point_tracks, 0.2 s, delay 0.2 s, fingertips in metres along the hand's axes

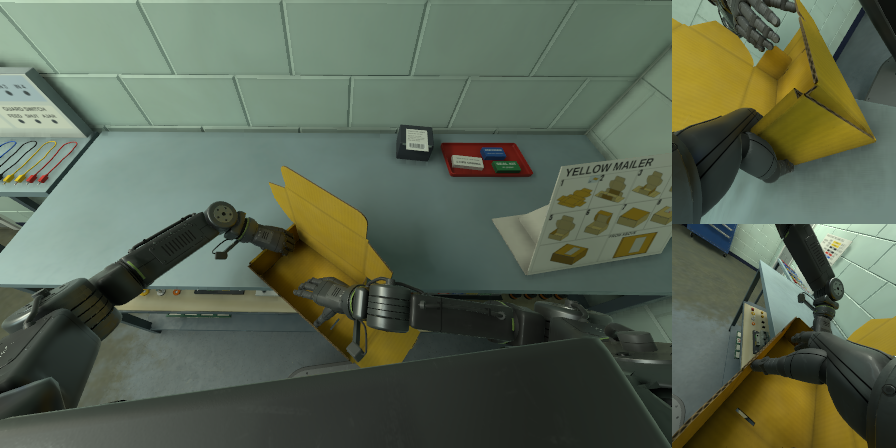R -29 190 565, -15 55 82, -83 -52 19, 63, tips 47 34 101, 20 110 92, 3 108 101, -12 99 98, -26 87 86. L -149 80 717, 22 39 90, -95 -13 29, 4, tips 6 -27 104, 17 -40 102, 2 -47 105, -10 -52 102, -22 -59 92. Base. Head -7 56. Camera 1459, 0 -55 -83
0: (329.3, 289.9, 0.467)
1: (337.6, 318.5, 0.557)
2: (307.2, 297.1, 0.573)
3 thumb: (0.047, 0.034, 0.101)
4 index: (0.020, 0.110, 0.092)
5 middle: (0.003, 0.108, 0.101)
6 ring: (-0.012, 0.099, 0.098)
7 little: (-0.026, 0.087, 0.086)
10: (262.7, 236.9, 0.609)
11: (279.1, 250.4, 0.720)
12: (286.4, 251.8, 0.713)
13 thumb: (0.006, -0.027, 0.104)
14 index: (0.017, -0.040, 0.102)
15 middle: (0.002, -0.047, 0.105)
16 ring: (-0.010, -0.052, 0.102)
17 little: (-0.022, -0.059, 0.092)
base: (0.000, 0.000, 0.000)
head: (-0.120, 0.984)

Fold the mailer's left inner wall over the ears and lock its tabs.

0: (327.9, 290.3, 0.466)
1: (328.6, 314.0, 0.560)
2: (312.8, 302.6, 0.569)
3 thumb: (0.043, 0.089, 0.061)
4 index: (0.023, 0.120, 0.082)
5 middle: (0.003, 0.129, 0.085)
6 ring: (-0.015, 0.121, 0.082)
7 little: (-0.033, 0.102, 0.073)
10: (265.2, 238.7, 0.624)
11: (281.0, 252.3, 0.734)
12: (287.3, 253.1, 0.728)
13 thumb: (0.018, -0.064, 0.084)
14 index: (0.017, -0.029, 0.096)
15 middle: (0.004, -0.036, 0.100)
16 ring: (-0.010, -0.047, 0.100)
17 little: (-0.023, -0.056, 0.092)
